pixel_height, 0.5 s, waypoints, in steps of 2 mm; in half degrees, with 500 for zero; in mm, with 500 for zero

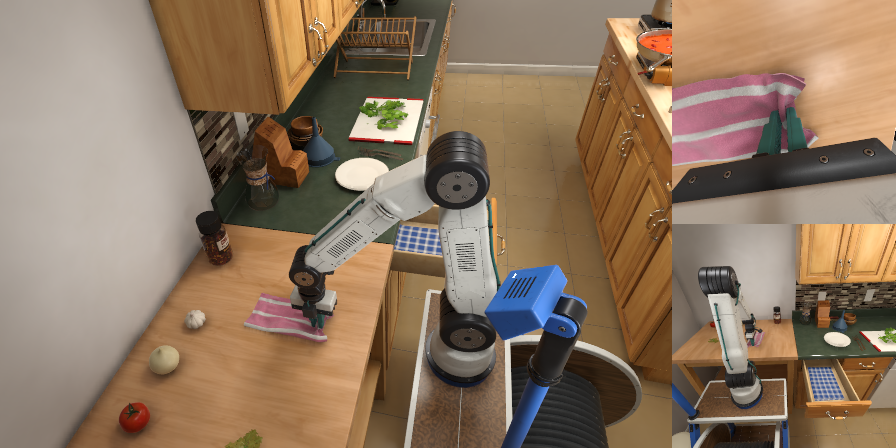R -130 994 724, 0 100 0, 96 0 -29, 9. Camera 1924, -5 66 75, 100 8 0

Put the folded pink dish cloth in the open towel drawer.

R315319470500500500495
